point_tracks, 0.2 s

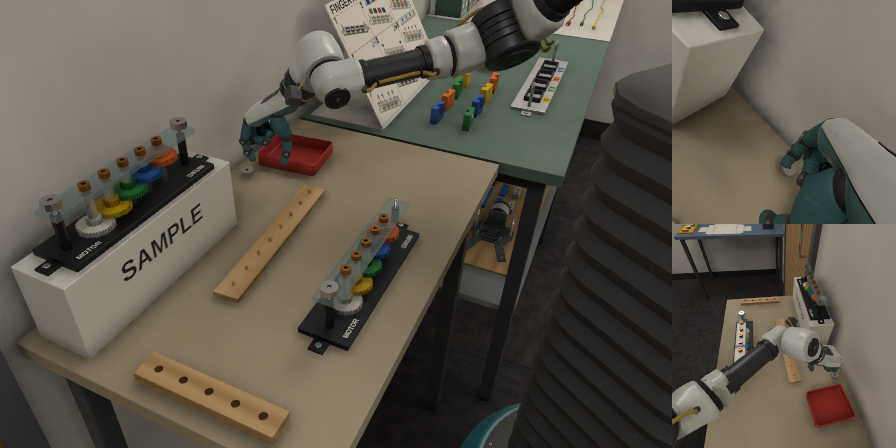R -131 -128 1088, 1 81 59, -97 -13 19, 30, tips 15 16 124, 15 78 125, 6 43 74, -10 41 66, -21 39 60. Base. Camera 608, 0 -81 -59
0: (261.4, 97.0, 1.017)
1: (279.0, 157.3, 1.083)
2: (254.2, 154.5, 1.093)
3: (0.015, 0.016, 0.124)
4: (0.015, 0.078, 0.125)
5: (0.006, 0.043, 0.074)
6: (-0.010, 0.041, 0.066)
7: (-0.021, 0.039, 0.060)
base: (0.000, 0.000, 0.000)

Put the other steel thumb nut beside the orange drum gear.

0: (254.7, 99.6, 1.042)
1: (272.0, 158.3, 1.109)
2: (247.8, 155.4, 1.118)
5: (0.006, 0.043, 0.075)
7: (-0.021, 0.039, 0.059)
